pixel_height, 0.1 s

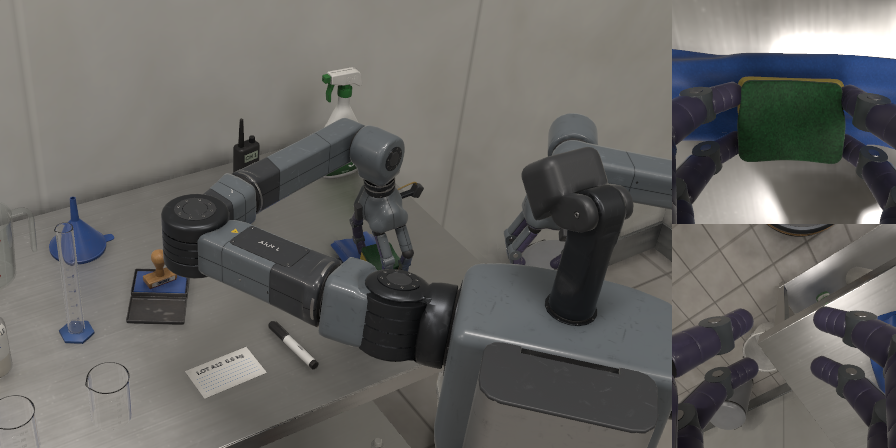R 445 1121 1362, 0 100 -1, -100 0 -3, 45, tips 22 -32 176, 22 32 176, -22 32 175, -22 -32 176. L 181 1267 1548, 12 99 7, 44 1 -90, 70, tips 22 49 176, 22 -40 176, -22 -42 176, -22 53 176. Camera 1332, 4 61 79, 100 -7 0

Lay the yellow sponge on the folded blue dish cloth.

R540267210500500500501t500501500i500500500m500501500r500499500 L383264048499500499485t500496500i500504500m500505500r500497500
